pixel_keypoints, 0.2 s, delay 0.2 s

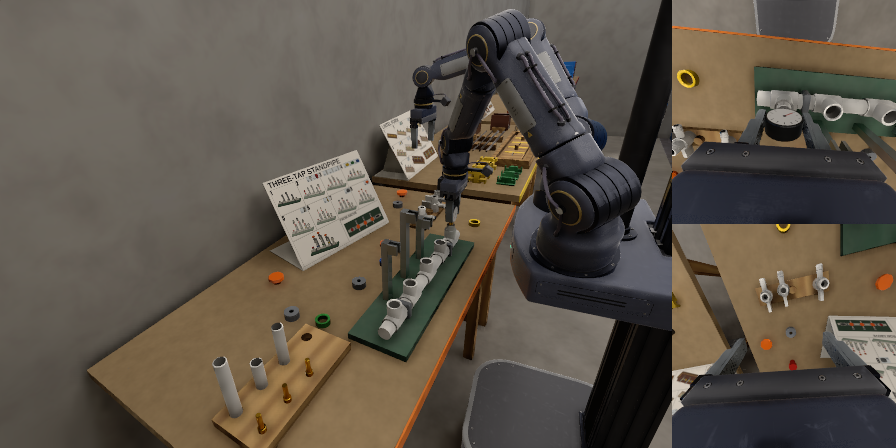R 321 -306 1313, 9 89 45, -65 39 -65, 110. L 353 -30 1076, 10 89 45, -55 43 -72, 51. Base. Camera 628, -9 -89 -45

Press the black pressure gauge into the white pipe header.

L617433504612494508618483500
